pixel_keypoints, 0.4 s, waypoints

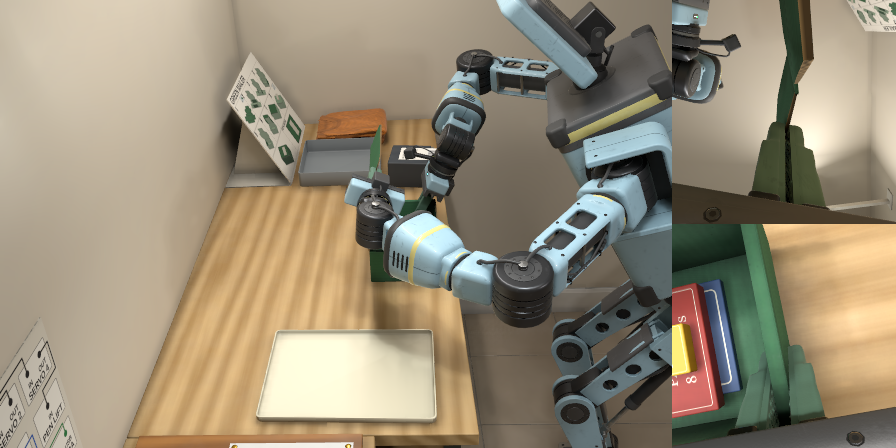R 202 -28 1883, -38 79 48, 5 -50 86, 9. L 81 -103 1590, 5 -50 86, -95 -30 -12, 2. Base. Camera 970, -7 -87 -50

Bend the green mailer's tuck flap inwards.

R601425501580487503580481499 L546475504544429503547438505 B500500500
